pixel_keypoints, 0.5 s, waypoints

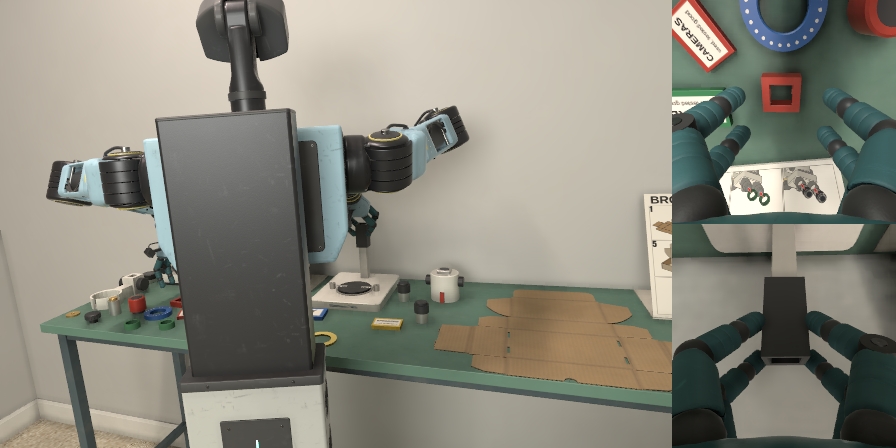R 79 12 1420, 26 65 72, -94 -1 35, 29, tips 19 -22 130, 19 24 131, -19 24 131, -19 -22 130. L -465 171 1381, 7 98 20, -88 -3 46, 60, tips 19 38 131, 19 -38 131, -19 -38 131, -19 38 131. Base. Camera 1262, -7 -98 -20

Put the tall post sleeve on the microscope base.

R518507512532545513522544509t500512496i500480493m500481493r500518494 L335527500330584501352588498t500500500i500500500m500500500r500500500 B500500500
